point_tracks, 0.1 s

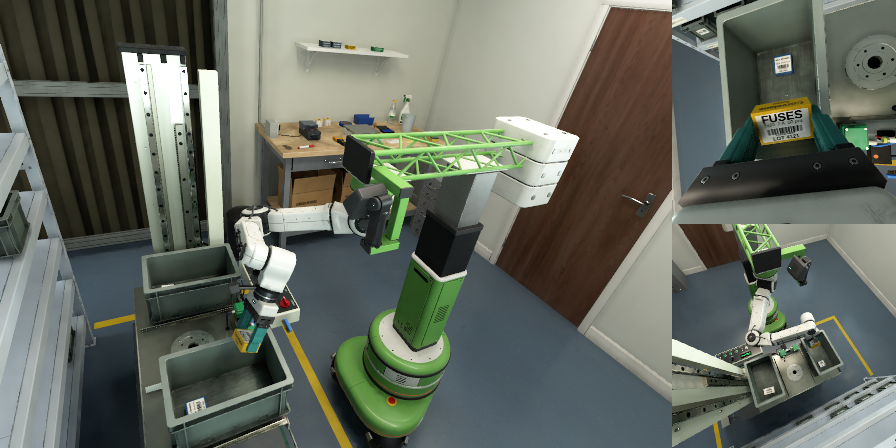R -238 305 968, -40 91 10, -55 -33 77, 69. Camera 986, 13 -85 -52
0: (263.1, 297.5, 0.956)
1: (252.1, 347.4, 0.934)
2: (240.0, 328.3, 1.002)

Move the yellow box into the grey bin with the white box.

0: (262.2, 287.8, 0.977)
1: (247.3, 334.9, 0.952)
2: (236.6, 318.8, 1.012)
